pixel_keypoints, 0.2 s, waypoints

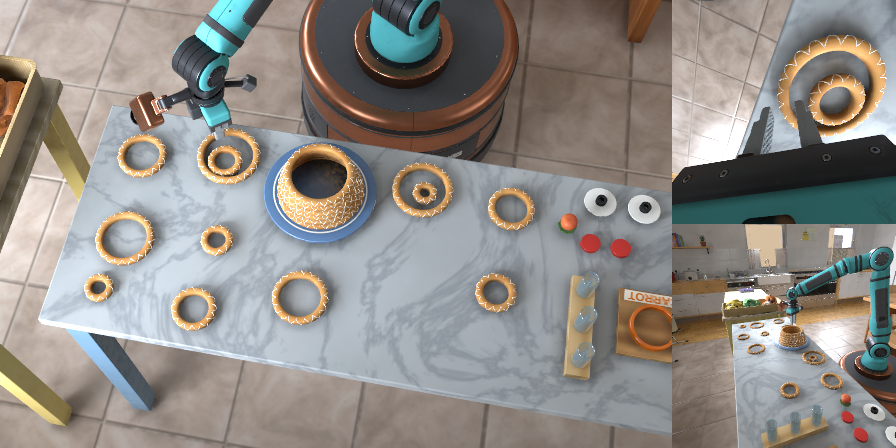R -251 -202 1858, 1 43 90, 44 81 -39, 28. Camera 1620, -1 -43 -90

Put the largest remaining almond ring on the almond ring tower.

R373310504
